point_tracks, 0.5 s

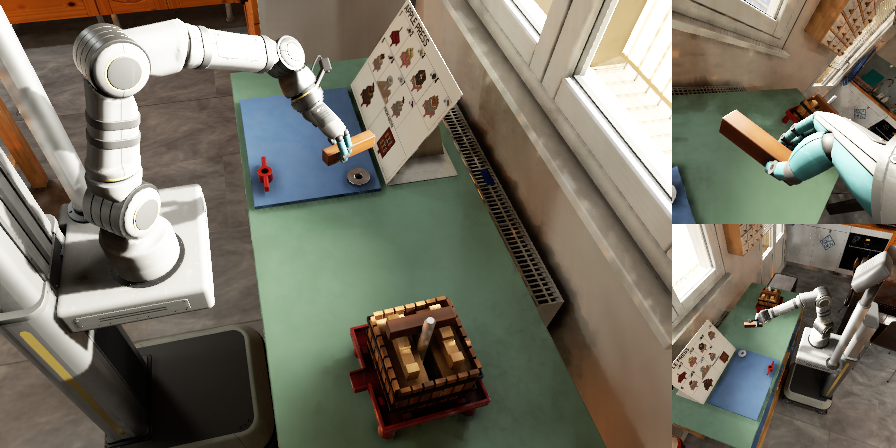R 8 -152 1080, 18 52 84, 59 62 -52, 19, tips 14 23 104, 17 54 106, 3 54 105. Base. Camera 987, 1 -63 -78
0: (327.6, 107.7, 0.980)
1: (333.6, 143.6, 1.090)
2: (344.7, 154.0, 1.070)
3: (0.014, 0.023, 0.104)
4: (0.017, 0.054, 0.106)
5: (0.003, 0.054, 0.105)
base: (0.000, 0.000, 0.000)

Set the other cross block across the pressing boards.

0: (347.2, 132.2, 0.913)
1: (355.3, 170.3, 1.019)
2: (362.1, 178.0, 1.005)
3: (0.016, 0.041, 0.099)
4: (0.017, 0.042, 0.102)
5: (0.003, 0.049, 0.103)
